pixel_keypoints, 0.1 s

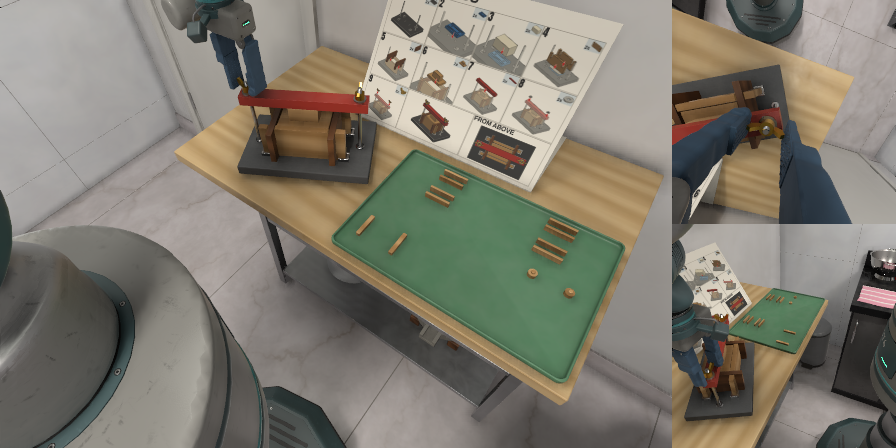R -187 -274 778, 5 61 79, -81 -45 39, 41. Camera 1412, -5 -60 -80

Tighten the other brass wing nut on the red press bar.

R389189505412293502399273507
